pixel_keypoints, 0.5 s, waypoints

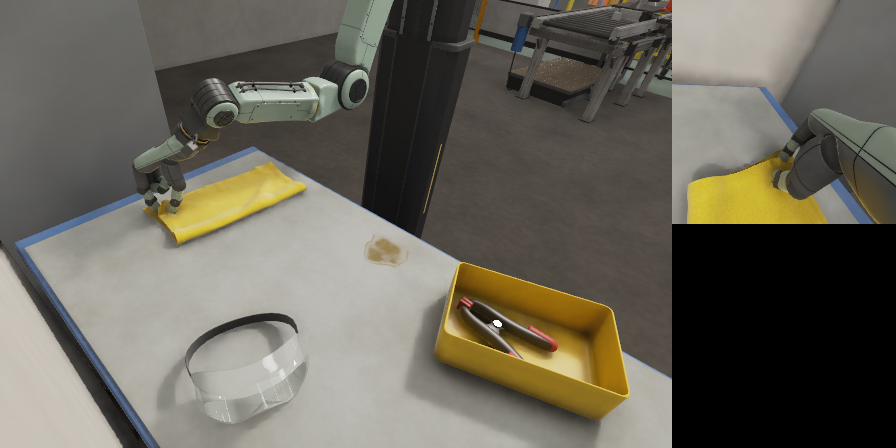R -374 -41 807, -10 84 53, -99 -15 5, 5, tips 20 39 148, 21 74 150, 8 52 90, -13 49 79. Camera 525, 5 -77 -64

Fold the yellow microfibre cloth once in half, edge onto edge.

R323395500334473501326471500t500504501i501493500m500500499r500500500
